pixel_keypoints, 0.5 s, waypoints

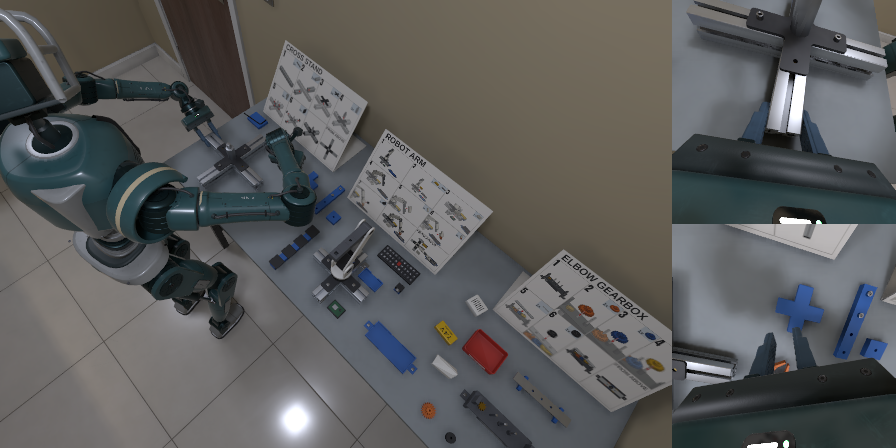R -151 -194 1290, 12 28 95, 95 25 -19, 24. L -481 -326 1414, 48 78 39, -71 61 -35, 40. Base. Camera 1158, 5 -45 -89

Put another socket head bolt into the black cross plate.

R487430509490451507501445508 L358333500372379501382369498 B500500500
